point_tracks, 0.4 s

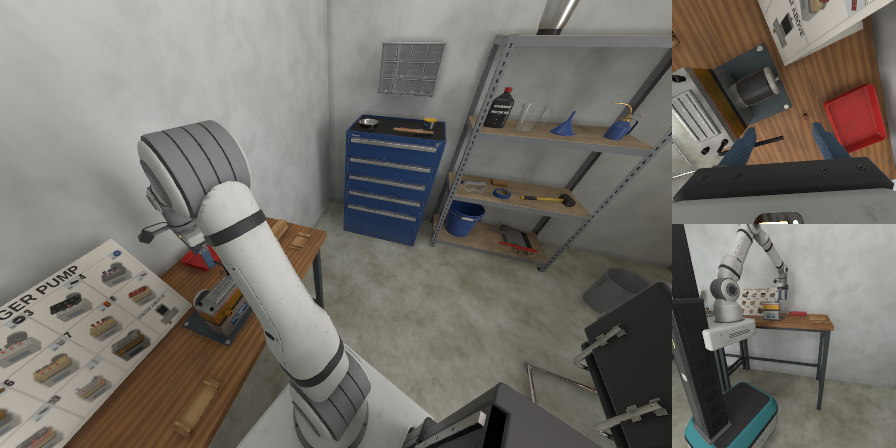R -413 102 697, 0 77 64, -78 -40 48, 80. Base. Head -51 40. Camera 1496, 0 -76 -64
0: (185.7, 226.8, 0.620)
1: (210.6, 263.8, 0.673)
2: (194.5, 248.6, 0.721)
base: (0.000, 0.000, 0.000)
head: (-0.886, 0.701)

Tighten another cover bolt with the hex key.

0: (213.5, 221.5, 0.642)
1: (239.2, 254.6, 0.705)
2: (214.6, 245.9, 0.733)
